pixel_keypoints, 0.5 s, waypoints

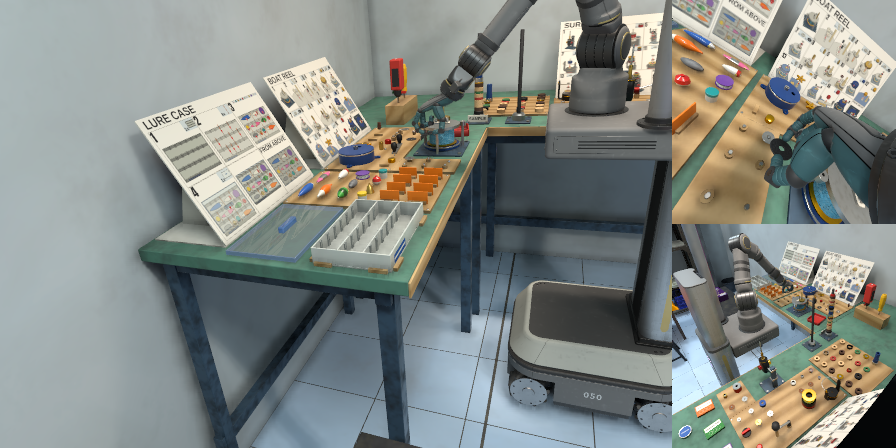R 247 -237 1269, -2 97 26, -79 -17 59, 14, tips 14 20 90, 15 56 93, 5 38 53. Base. Camera 1223, -11 -90 -42

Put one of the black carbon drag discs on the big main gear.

R602239551605307553598307544t499502499i501493497m500500500 B500500500
